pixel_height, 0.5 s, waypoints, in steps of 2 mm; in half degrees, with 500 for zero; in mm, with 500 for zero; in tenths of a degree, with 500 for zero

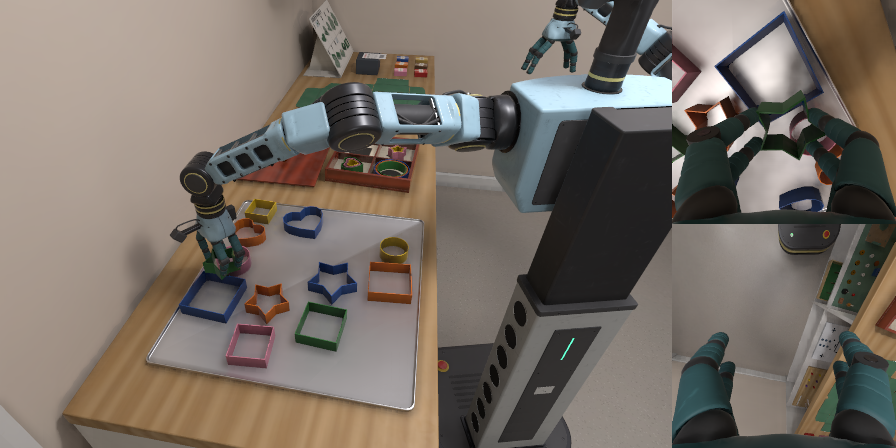R 638 428 1282, 0 100 0, -100 0 -9, 112, tips 19 -66 131, 19 66 131, -19 66 131, -19 -66 131. L -256 647 682, 0 100 -1, -68 1 74, 46, tips 19 31 131, 19 -31 131, -19 -32 131, -19 31 131. Base. Camera 1589, 0 63 78, 100 0 0

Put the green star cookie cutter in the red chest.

R548066580 L284214472501523499485t500491498i500516496m500516496r500485496 B500500500
